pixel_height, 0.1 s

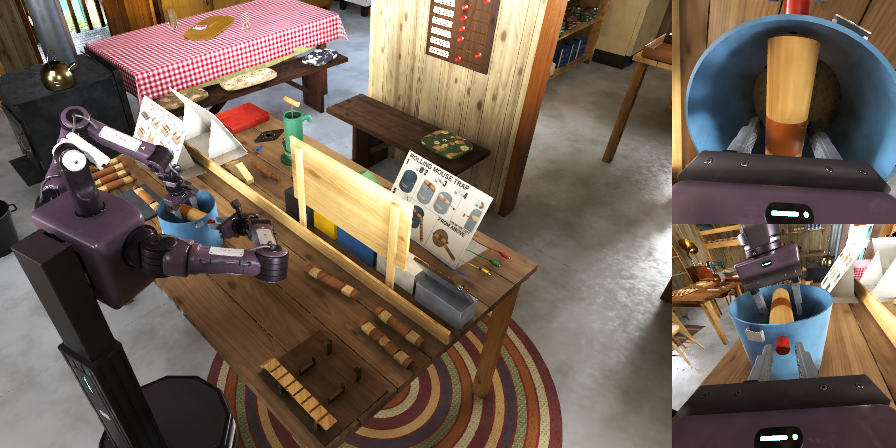R -458 1183 1479, -81 30 51, 53 0 85, 32. L -578 1196 1555, 9 99 15, -53 17 -83, 68. Base. Camera 1339, -1 63 78, 100 1 0

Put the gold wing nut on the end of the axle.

R223223171512497498500 L185208167500500500500 B500500500
